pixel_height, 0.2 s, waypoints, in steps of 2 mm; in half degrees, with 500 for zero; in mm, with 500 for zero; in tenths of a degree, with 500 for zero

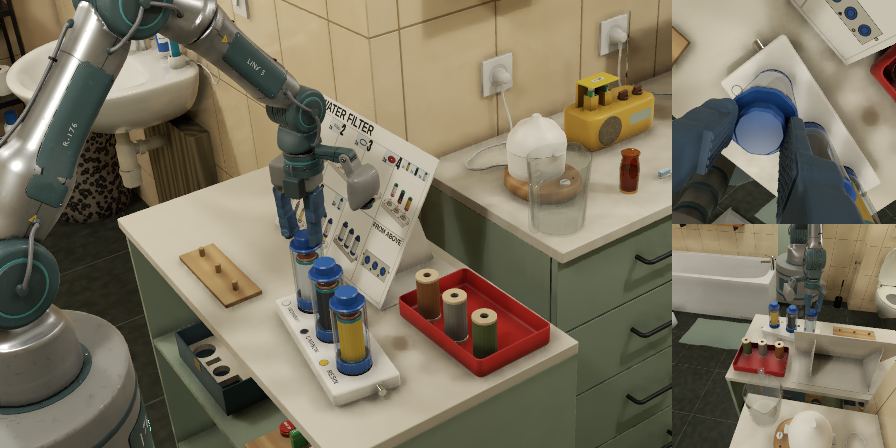R -128 874 1476, 0 100 0, 86 0 -51, 37. Base. Camera 1838, -5 50 86, 100 10 0

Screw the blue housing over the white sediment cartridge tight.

R312235482500500500511 B500501500
